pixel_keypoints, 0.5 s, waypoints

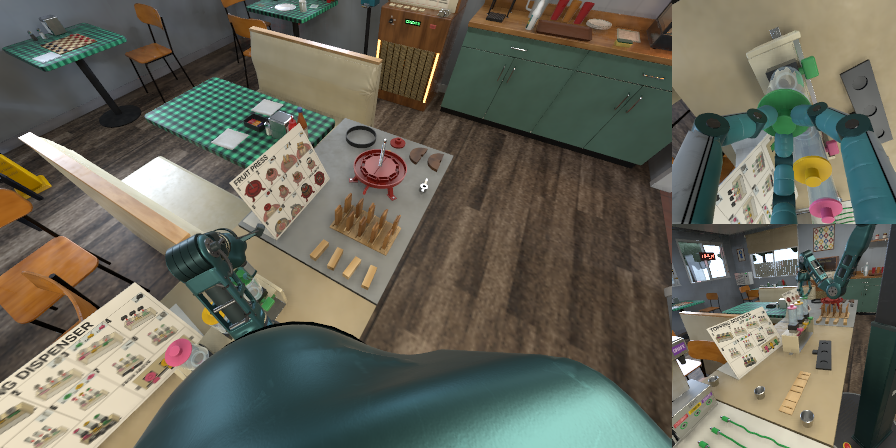R -247 126 662, 0 55 83, 14 82 -55, 16, tips 0 -16 152, 14 8 152, -15 8 152. Base. Head -25 55. Camera 923, 0 -57 -82

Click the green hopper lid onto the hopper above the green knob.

R387542502405568496405579508t500512494i483493491m517493491 B500500500
